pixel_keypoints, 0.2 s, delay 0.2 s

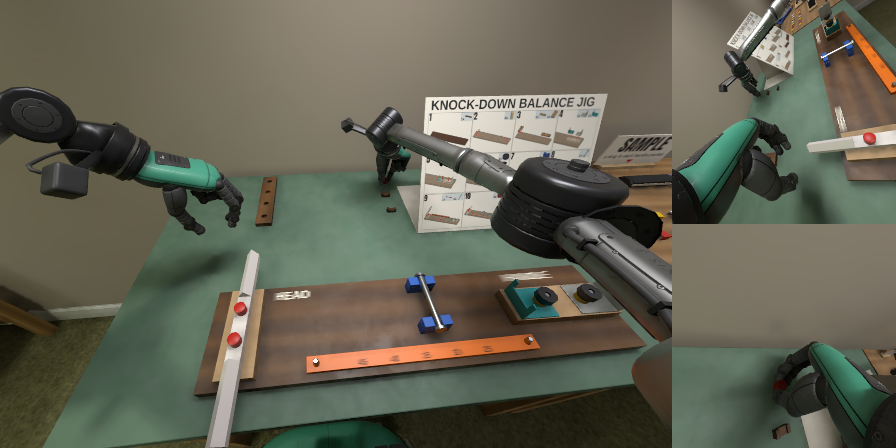R 144 -137 718, -1 70 71, 54 -60 59, 9, tips 15 34 124, 24 57 125, 6 59 125, -9 41 58, -21 40 52. L -208 -2 414, -1 70 71, -87 35 -36, 35, tips 15 -22 124, 24 -72 125, 7 -72 125, -10 -40 66, -21 -39 59. Base. Head -5 38. Camera 439, 1 -70 -71

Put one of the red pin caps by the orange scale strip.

R550361441542426452544421445t500505498i499496499m500497499r499501499l500500500 L349405500364504502394490498t500500500i500501500m500500500r500500500l500499500 B500500500
